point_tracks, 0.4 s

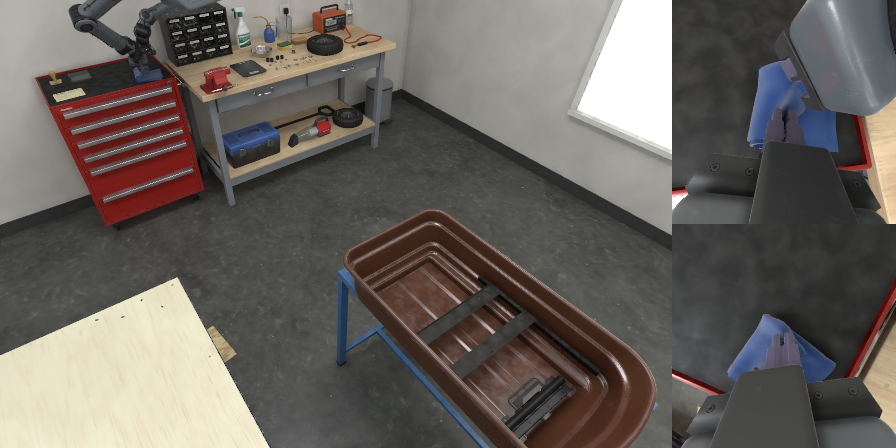R -1148 -950 2532, -39 57 73, 37 -62 69, 3. L -1124 -898 2483, -26 12 96, 93 -25 28, 7. Base. Camera 2049, 0 -74 -68
0: (141.3, 43.9, 2.445)
1: (138.8, 62.4, 2.524)
2: (141.5, 60.9, 2.540)
10: (136.5, 57.4, 2.368)
11: (142.8, 67.2, 2.486)
12: (137.9, 67.9, 2.479)
base: (0.000, 0.000, 0.000)

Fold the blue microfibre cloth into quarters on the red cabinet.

0: (147.4, 43.3, 2.445)
1: (144.8, 61.9, 2.524)
2: (147.2, 60.5, 2.539)
10: (140.3, 57.3, 2.367)
11: (146.5, 67.1, 2.486)
12: (141.8, 67.8, 2.479)
